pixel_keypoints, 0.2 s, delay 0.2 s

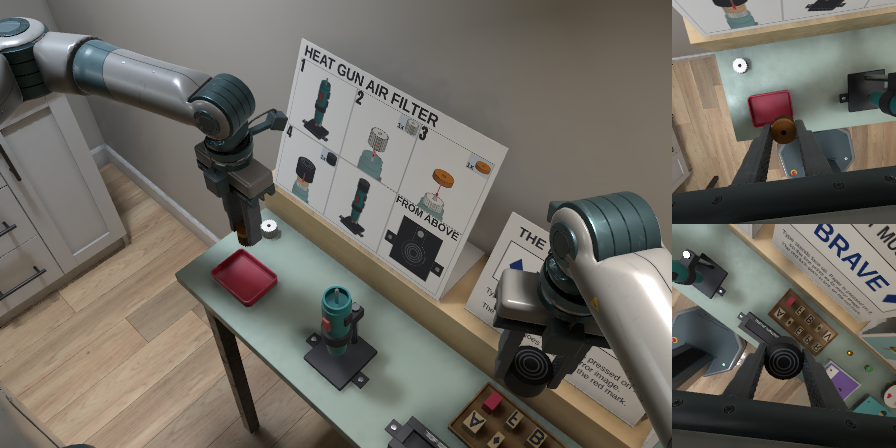R 232 178 687, 1 65 76, 98 17 -15, 51. L -154 10 963, 0 65 76, 73 52 -44, 34. Camera 923, 0 -65 -76

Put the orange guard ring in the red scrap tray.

R717641500663710499715725501 L395476590413550585396531580
